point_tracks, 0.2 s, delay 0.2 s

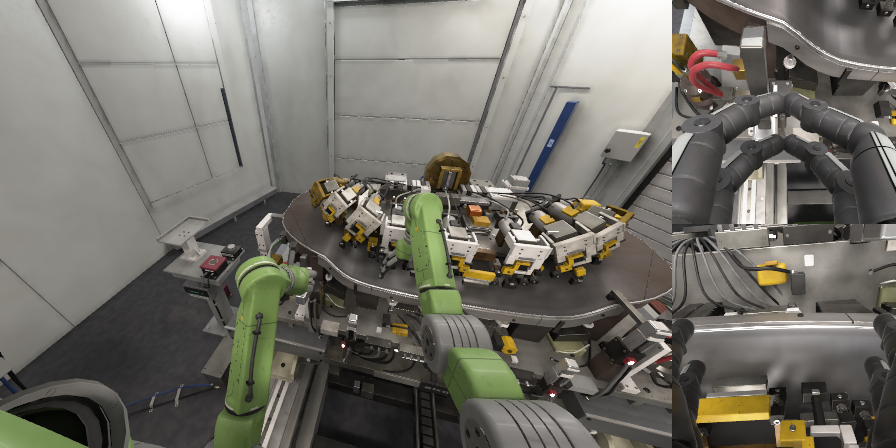R 220 166 739, 0 82 58, -96 -16 23, 126, tips 18 -74 147, 18 74 147, -18 74 147, -18 -74 147. L -93 156 673, 18 19 96, 97 15 -21, 0, tips 19 6 146, 18 -7 146, -18 -6 146, -18 7 146. Camera 1655, 0 -82 -57
0: (411.4, 246.7, 0.669)
1: (428.4, 280.2, 0.722)
2: (381.2, 270.5, 0.755)
3: (0.018, -0.074, 0.147)
4: (0.018, 0.074, 0.147)
5: (-0.018, 0.074, 0.147)
6: (-0.018, -0.074, 0.147)
10: (287.2, 278.3, 0.557)
11: (306.2, 277.4, 0.670)
12: (299.8, 276.0, 0.675)
13: (0.019, 0.006, 0.146)
14: (0.018, -0.007, 0.146)
15: (-0.018, -0.006, 0.146)
16: (-0.018, 0.007, 0.146)

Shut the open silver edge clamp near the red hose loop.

0: (411.2, 246.6, 0.671)
1: (428.2, 280.0, 0.724)
2: (381.0, 270.3, 0.757)
10: (280.5, 278.3, 0.567)
11: (300.0, 277.8, 0.681)
12: (293.6, 276.5, 0.685)
13: (0.019, 0.004, 0.145)
14: (0.018, -0.004, 0.145)
15: (-0.018, -0.003, 0.144)
16: (-0.018, 0.004, 0.145)
